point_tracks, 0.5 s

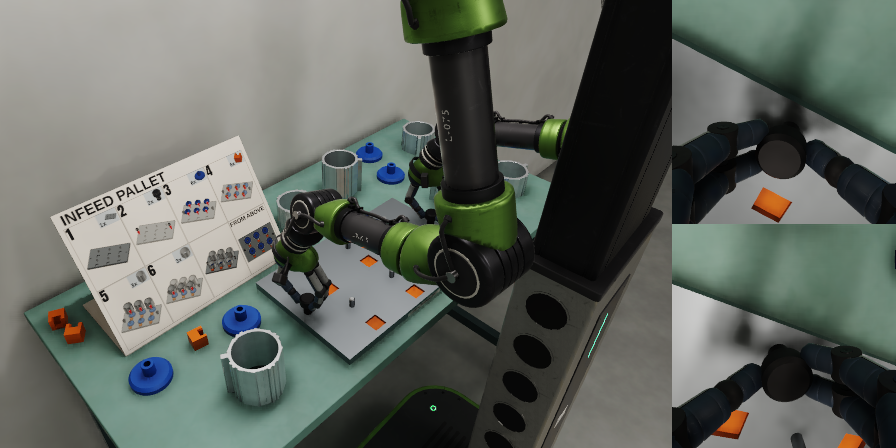R 231 -26 1325, 16 80 57, 94 5 -34, 23, tips 0 -21 145, 12 19 146, -12 19 146. L -60 152 1102, 16 82 55, -89 -13 44, 23, tips 0 21 144, 12 -19 146, -12 -19 146. Base. Camera 864, 0 -78 -62
0: (426.6, 169.9, 1.256)
1: (421.1, 211.8, 1.332)
2: (438.8, 212.6, 1.317)
3: (0.000, -0.021, 0.145)
4: (0.012, 0.019, 0.146)
5: (-0.012, 0.019, 0.146)
10: (293.6, 251.0, 1.035)
11: (296.3, 295.9, 1.111)
12: (314.5, 299.8, 1.092)
13: (0.000, 0.021, 0.144)
14: (0.012, -0.019, 0.146)
15: (-0.012, -0.019, 0.146)
base: (0.000, 0.000, 0.000)

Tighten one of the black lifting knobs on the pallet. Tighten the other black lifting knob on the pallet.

0: (426.8, 170.0, 1.255)
1: (424.5, 211.9, 1.329)
2: (436.2, 212.6, 1.318)
3: (0.000, -0.010, 0.141)
4: (0.012, 0.010, 0.143)
5: (-0.012, 0.011, 0.143)
10: (293.8, 250.7, 1.035)
11: (299.3, 296.1, 1.108)
12: (311.2, 299.0, 1.095)
13: (0.000, 0.009, 0.140)
14: (0.012, -0.010, 0.143)
15: (-0.012, -0.012, 0.144)
